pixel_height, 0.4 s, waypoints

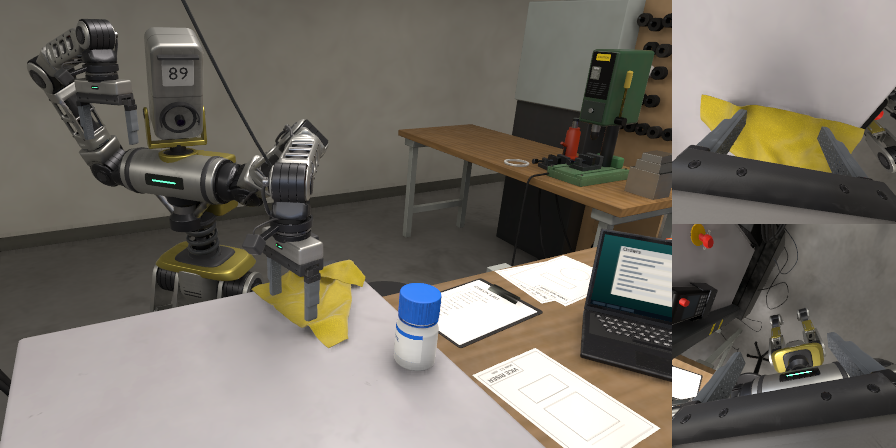R -491 244 1095, 0 100 0, -94 0 33, 110. L -64 441 744, 0 100 0, -63 0 77, 95. Camera 473, 1 37 93, 100 -2 0

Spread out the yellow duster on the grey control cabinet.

R110135229 L292310010500500501509
